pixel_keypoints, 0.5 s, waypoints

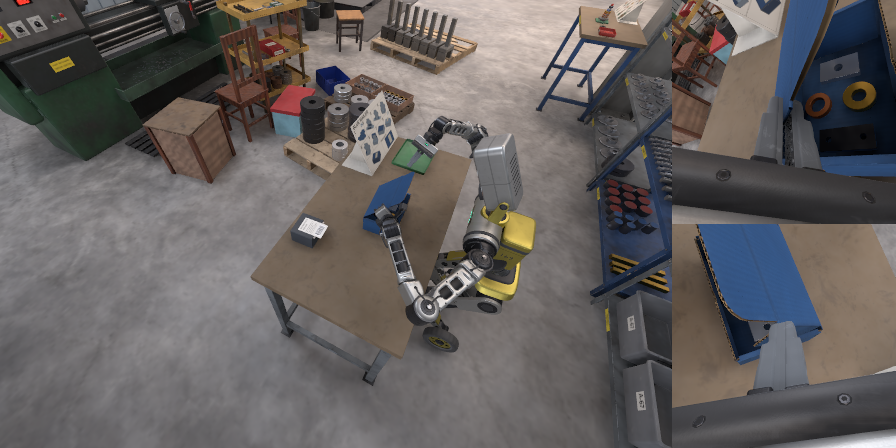R 336 -271 1271, -59 74 32, -77 -64 7, 0. L 206 -67 1212, 1 -46 89, 63 69 35, 5. Base. Camera 1081, 2 -61 -79

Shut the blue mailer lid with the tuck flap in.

R585396417568433439565429438 L550494501547478499546475503 B500500500
